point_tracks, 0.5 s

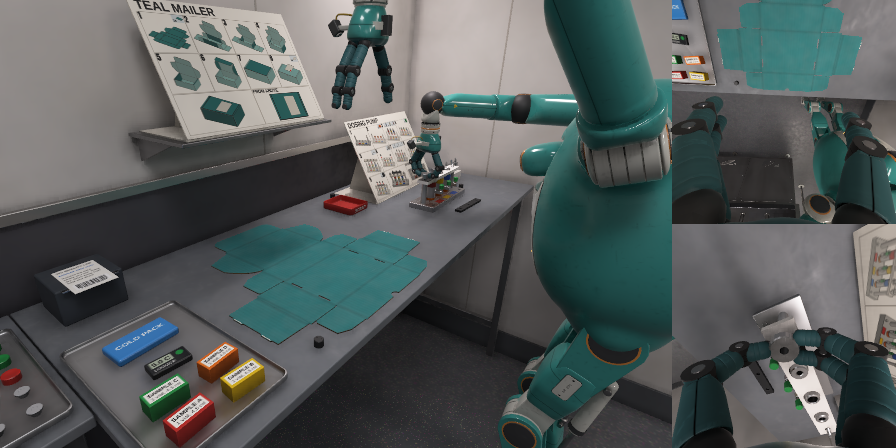R 294 -153 1305, 0 92 40, -53 -34 78, 19, tips 0 -20 128, 12 17 129, -12 16 130. L 56 -232 727, -1 92 38, 62 -29 73, 126, tips 0 75 145, 12 -74 147, -12 -74 147. Base. Camera 461, 0 -92 -38
0: (428.1, 140.0, 1.257)
1: (428.8, 178.0, 1.289)
2: (420.4, 175.1, 1.320)
3: (0.000, -0.020, 0.128)
4: (0.012, 0.017, 0.129)
5: (-0.012, 0.016, 0.130)
10: (368.5, 23.4, 0.681)
11: (386.6, 94.3, 0.780)
12: (341.2, 99.1, 0.674)
13: (0.000, 0.075, 0.145)
14: (0.012, -0.074, 0.147)
15: (-0.012, -0.074, 0.147)
base: (0.000, 0.000, 0.000)

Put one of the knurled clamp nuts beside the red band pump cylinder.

0: (427.4, 141.2, 1.256)
1: (426.3, 178.6, 1.294)
2: (421.8, 176.7, 1.314)
3: (0.000, -0.005, 0.120)
4: (0.012, 0.002, 0.123)
5: (-0.012, 0.004, 0.124)
10: (367.9, 23.7, 0.681)
11: (386.2, 94.6, 0.780)
12: (340.7, 99.5, 0.674)
